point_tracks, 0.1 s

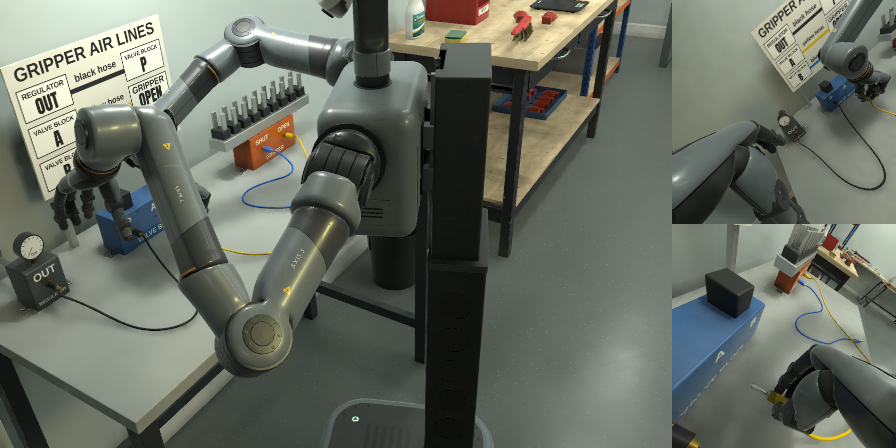R -345 -1 1509, -14 90 42, 59 -27 76, 9, tips 17 33 123, 24 58 125, 6 60 124, -14 43 56. L -382 1 1076, 6 85 53, 81 27 -52, 96, tips 17 13 122, 29 -106 123, 6 -107 125, -18 -107 121. Base. Camera 1687, -6 -85 -53
0: (187.1, 174.2, 1.458)
1: (180.0, 224.4, 1.497)
2: (189.7, 220.9, 1.520)
3: (0.017, 0.033, 0.123)
4: (0.024, 0.058, 0.125)
5: (0.006, 0.060, 0.124)
6: (-0.014, 0.043, 0.056)
10: (83.0, 157.5, 1.013)
11: (124.9, 233.1, 1.046)
12: (80.6, 214.2, 1.106)
13: (0.017, 0.013, 0.122)
14: (0.029, -0.106, 0.123)
15: (0.006, -0.107, 0.125)
16: (-0.018, -0.107, 0.121)
base: (0.000, 0.000, 0.000)

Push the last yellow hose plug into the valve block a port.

0: (182.4, 172.4, 1.465)
1: (176.3, 221.4, 1.510)
2: (182.9, 219.1, 1.525)
3: (0.019, 0.049, 0.117)
4: (0.024, 0.049, 0.121)
5: (0.006, 0.053, 0.121)
6: (-0.013, 0.043, 0.056)
10: (83.2, 157.4, 1.013)
11: (125.0, 233.1, 1.046)
12: (80.7, 214.1, 1.106)
